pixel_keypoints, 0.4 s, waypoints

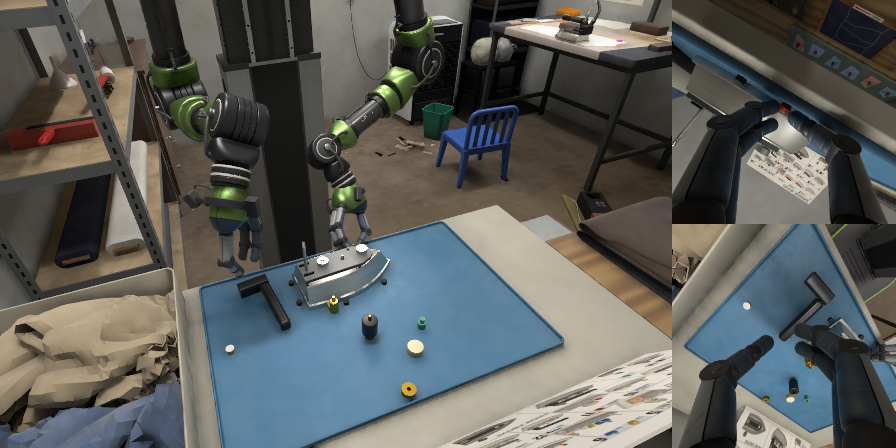R -160 64 704, 3 81 59, 25 -58 78, 22, tips 0 -20 146, 12 19 147, -12 19 147. L 35 51 933, 3 95 -32, 85 15 51, 9, tips 0 13 145, 12 -13 147, -12 -13 147. Base. Camera 1419, -4 -81 -59

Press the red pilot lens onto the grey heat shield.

R394467500t500500500i500500500m500499500 L509460495518534500510533503t500500500i500502500m500501500 B500500500
